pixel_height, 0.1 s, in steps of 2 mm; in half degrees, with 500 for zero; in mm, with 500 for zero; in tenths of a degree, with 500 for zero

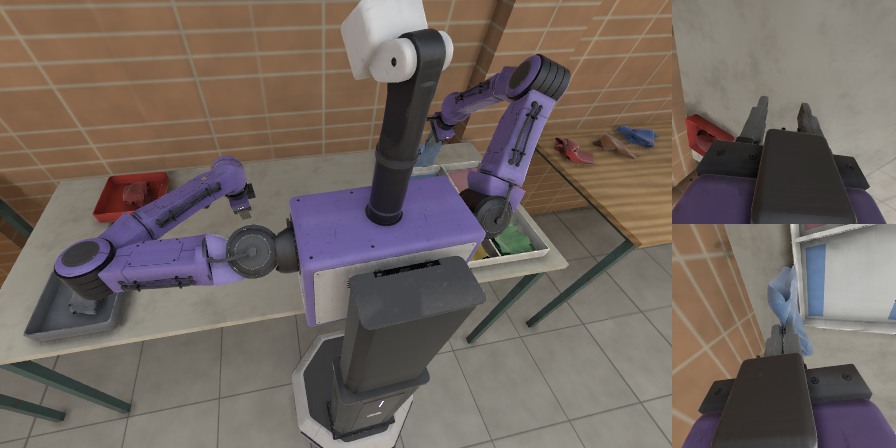R 380 680 1003, -9 91 41, 19 42 -89, 6. L -265 709 664, -6 94 34, 35 34 -87, 44. Base. Camera 1667, 2 76 65, 100 -3 0

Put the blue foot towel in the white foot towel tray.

R432148486500500500499 L243207479 B500500500
